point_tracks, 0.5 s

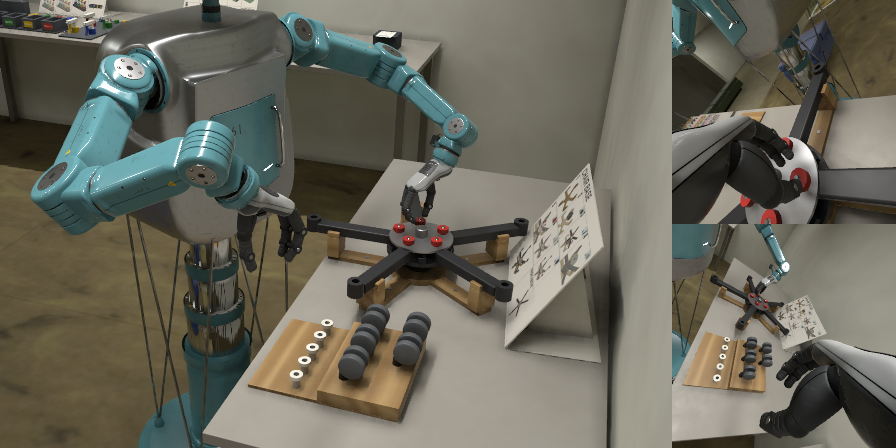R -101 49 1151, -2 89 46, 77 -28 57, 46, tips 15 16 125, 23 77 125, 6 77 126. L 200 -24 1844, 0 89 45, 81 -26 53, 28, tips 15 -28 123, 24 -71 125, 7 -71 125. Base. Camera 941, 2 -89 -46
0: (266.4, 182.9, 1.096)
1: (249.7, 262.3, 1.132)
2: (285.8, 249.2, 1.170)
3: (0.015, 0.016, 0.125)
4: (0.023, 0.077, 0.125)
5: (0.006, 0.077, 0.126)
10: (420.6, 167.3, 1.790)
11: (425.3, 210.7, 1.856)
12: (410.4, 215.8, 1.831)
13: (0.015, -0.028, 0.123)
14: (0.024, -0.071, 0.125)
15: (0.007, -0.071, 0.125)
base: (0.000, 0.000, 0.000)

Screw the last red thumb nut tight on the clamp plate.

0: (267.7, 183.3, 1.097)
1: (250.8, 262.6, 1.132)
2: (286.8, 249.5, 1.170)
10: (424.7, 164.7, 1.796)
11: (431.2, 207.5, 1.866)
12: (412.4, 213.8, 1.835)
13: (0.015, -0.019, 0.125)
14: (0.024, -0.074, 0.125)
15: (0.007, -0.075, 0.125)
